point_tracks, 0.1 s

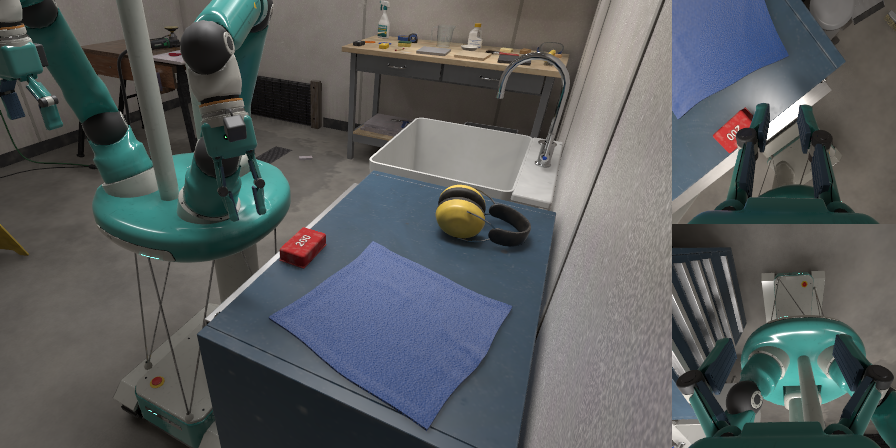R -533 -179 760, -2 85 53, -89 -26 38, 96. L -139 -26 661, 18 95 25, -94 25 -25, 30. Camera 491, 2 -85 -53
0: (8.8, 50.5, 0.697)
1: (55.7, 128.0, 0.738)
2: (15.2, 116.9, 0.782)
10: (226.2, 128.2, 0.631)
11: (229.1, 210.3, 0.655)
12: (261.1, 202.7, 0.668)

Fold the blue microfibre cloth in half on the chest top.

0: (8.8, 50.6, 0.696)
1: (55.7, 128.1, 0.738)
2: (15.2, 116.9, 0.782)
10: (232.9, 151.9, 0.633)
11: (239.8, 233.8, 0.649)
12: (270.4, 223.8, 0.668)
